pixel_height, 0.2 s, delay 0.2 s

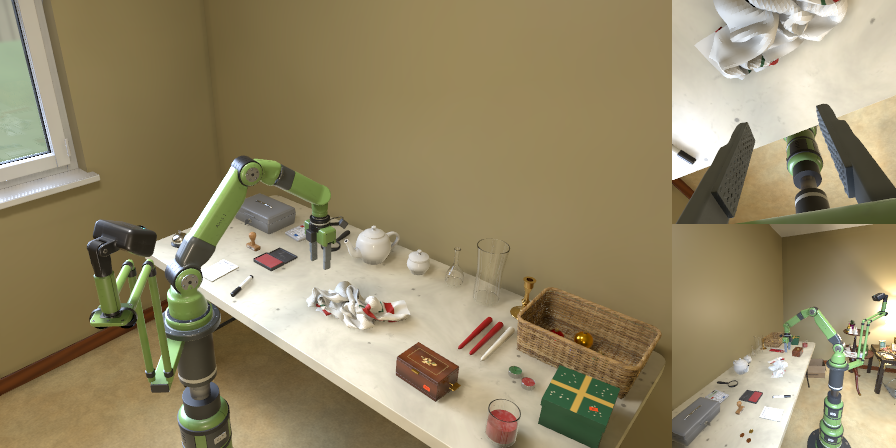R -49 927 1542, 0 100 -1, 61 -1 -79, 60. Camera 1153, 0 45 89, 100 0 0

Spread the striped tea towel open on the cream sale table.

R319259212500538500500
